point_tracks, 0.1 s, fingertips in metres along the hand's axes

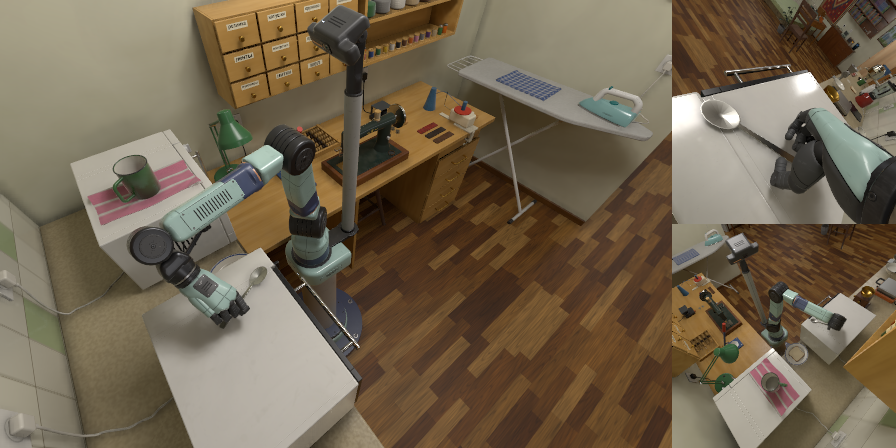R -251 200 736, 0 64 77, 90 33 -28, 17, tips 17 24 106, 17 70 108, 6 43 74, -10 40 66, -22 39 60. Camera 711, 0 -64 -77
0: (214.2, 282.3, 0.644)
1: (223.1, 304.1, 0.741)
2: (235.8, 310.5, 0.731)
3 thumb: (0.017, 0.024, 0.106)
4 index: (0.017, 0.070, 0.108)
5 middle: (0.006, 0.043, 0.074)
6 ring: (-0.010, 0.040, 0.066)
7 little: (-0.022, 0.039, 0.060)

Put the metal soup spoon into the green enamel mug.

0: (215.0, 284.1, 0.644)
1: (223.7, 305.8, 0.742)
2: (236.4, 312.1, 0.731)
4 index: (0.017, 0.069, 0.108)
6 ring: (-0.010, 0.040, 0.067)
7 little: (-0.021, 0.039, 0.060)
